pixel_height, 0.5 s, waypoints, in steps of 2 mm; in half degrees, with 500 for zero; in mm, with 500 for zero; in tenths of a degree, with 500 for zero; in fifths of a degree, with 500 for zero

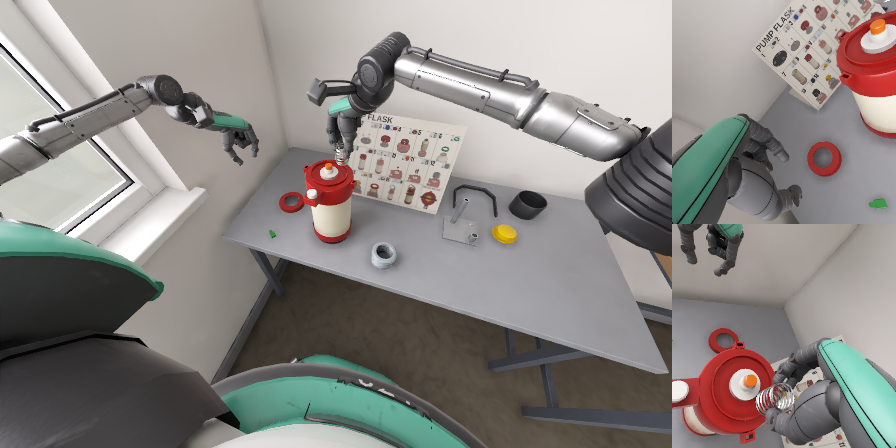R 7 309 468, 0 100 -1, -45 1 89, 26, tips 15 25 124, 24 66 125, 6 67 125, -10 42 56, -22 41 51. L -252 363 521, 0 100 -1, -64 0 -77, 17, tips 15 -25 124, 16 -69 125, 6 -44 74, -10 -40 66, -22 -39 60. Base. Head 19 48. Camera 1345, -2 79 61, 100 2 0

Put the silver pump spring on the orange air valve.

R326144518501499500486t501508498i499496499m500495498r500500500l500500500 L246156491500500500499t500500500i500500500m500500499r500500500l500500500 B500500500
